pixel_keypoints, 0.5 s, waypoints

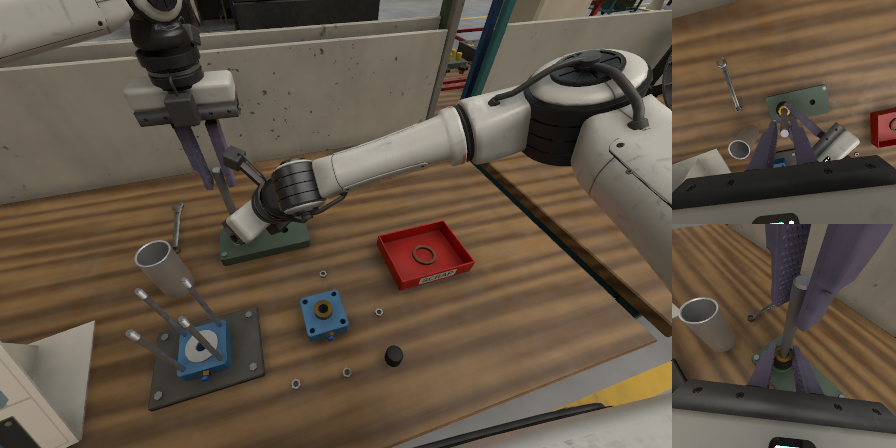R -201 -2 567, -59 18 79, 55 -62 56, 29. L -204 -78 485, 0 67 74, 98 -16 14, 25. Base. Camera 495, 0 -67 -74

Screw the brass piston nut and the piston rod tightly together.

R422480507396507516407493497 L358333504388442470379423534 B500500500
